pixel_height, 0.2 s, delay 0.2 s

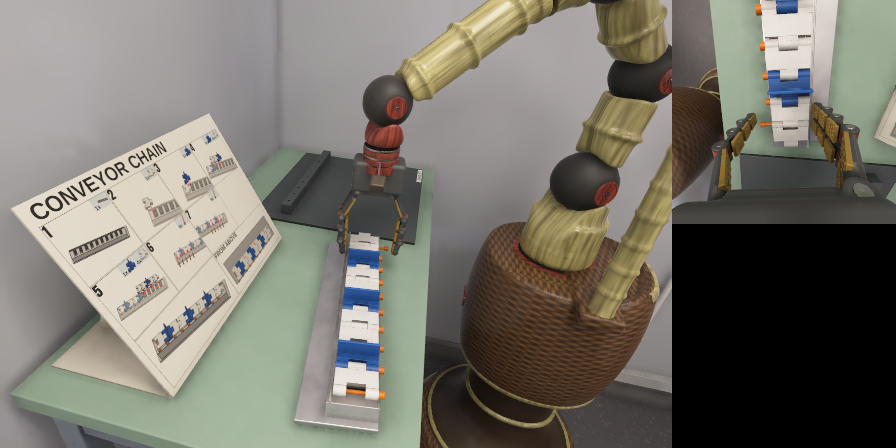R 94 424 653, 0 100 0, -100 0 9, 90. Camera 485, 3 51 86, 100 -6 0

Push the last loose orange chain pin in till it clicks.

R364239061500500500500
